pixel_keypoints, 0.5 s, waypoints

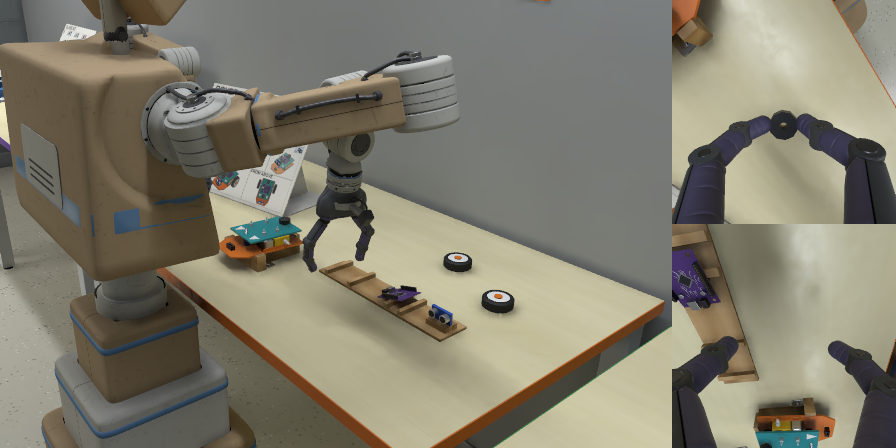R 1 63 1178, -8 87 49, -88 17 -45, 80, tips 0 -49 146, 0 48 147. L -337 -53 1496, 0 98 20, -100 2 -7, 20, tips 0 18 146, 0 -18 146. Base. Camera 613, 1 -92 -38

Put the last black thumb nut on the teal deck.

R505463499524542501474559498t500500500i500500500 L399387441393469444404471439t500496499i500507499 B500500500
